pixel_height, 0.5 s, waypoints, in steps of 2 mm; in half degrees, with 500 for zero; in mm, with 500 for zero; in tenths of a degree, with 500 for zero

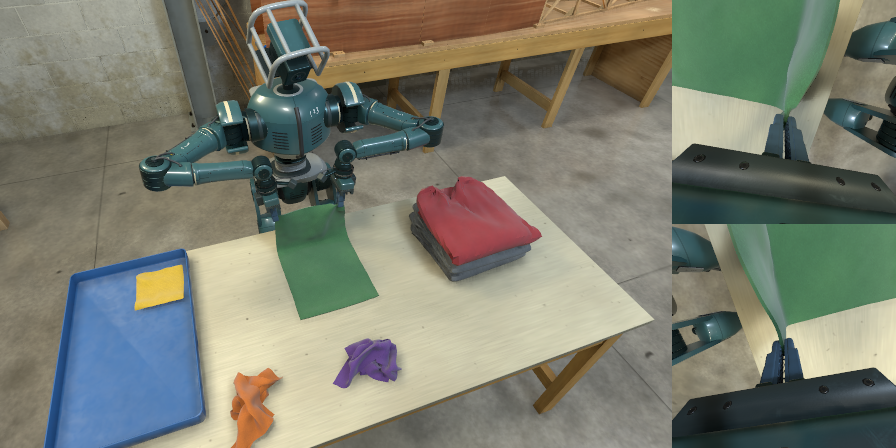R -210 962 1015, 9 100 0, 32 -3 -95, 4. L 15 960 1089, -7 100 -6, -32 4 95, 5. Base. Camera 1938, 0 70 71, 100 0 0

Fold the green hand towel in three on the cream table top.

R275228463521500506502 L342214464521500507502 B500500500
